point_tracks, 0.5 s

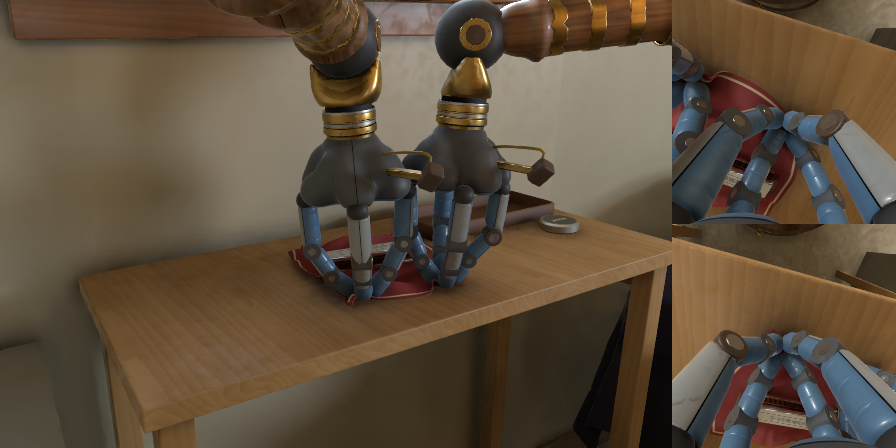R 137 57 759, -6 96 26, -100 -6 -2, 7, tips 0 -14 179, 12 -2 181, -1 13 181, -15 -1 180. L 32 70 728, 9 94 32, 1 32 -95, 3, tips 0 11 179, 14 2 180, -1 -12 180, -16 -1 178. Base. Camera 1059, -1 -96 -29
0: (453.8, 174.9, 0.728)
1: (453.5, 268.7, 0.760)
2: (432.4, 267.5, 0.759)
3: (0.000, -0.014, 0.179)
4: (0.012, -0.002, 0.181)
5: (-0.001, 0.013, 0.181)
6: (-0.015, -0.001, 0.180)
10: (353.9, 185.1, 0.689)
11: (362.1, 284.3, 0.717)
12: (361.1, 276.6, 0.738)
13: (0.000, 0.011, 0.179)
14: (0.014, 0.002, 0.180)
15: (-0.001, -0.012, 0.180)
16: (-0.016, -0.001, 0.178)
base: (0.000, 0.000, 0.000)

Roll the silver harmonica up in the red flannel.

0: (452.7, 171.2, 0.727)
1: (450.2, 265.0, 0.759)
2: (434.5, 264.2, 0.759)
3: (0.000, 0.003, 0.170)
4: (-0.016, 0.000, 0.163)
5: (0.000, -0.015, 0.164)
6: (0.011, 0.000, 0.165)
10: (354.7, 180.4, 0.688)
11: (362.3, 279.5, 0.717)
12: (361.4, 272.8, 0.736)
13: (0.000, -0.005, 0.170)
14: (-0.011, 0.000, 0.165)
15: (0.000, 0.013, 0.164)
16: (0.004, 0.000, 0.166)
